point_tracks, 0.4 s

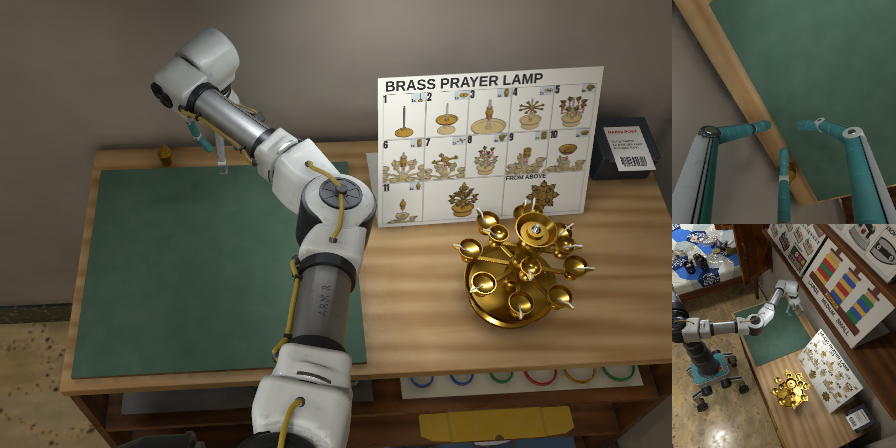R -221 -138 1396, -6 43 90, -80 52 -30, 46, tips 0 -30 199, 25 15 200, -25 15 200. Base. Camera 1183, 3 -55 -83
0: (217.1, 117.9, 1.288)
1: (236.4, 144.3, 1.406)
2: (208.1, 160.7, 1.386)
3: (0.000, -0.030, 0.199)
4: (0.025, 0.015, 0.200)
5: (-0.025, 0.015, 0.200)
base: (0.000, 0.000, 0.000)

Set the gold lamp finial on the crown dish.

0: (209.5, 117.5, 1.287)
1: (230.2, 143.9, 1.405)
2: (201.7, 160.6, 1.385)
base: (0.030, 0.088, -0.003)
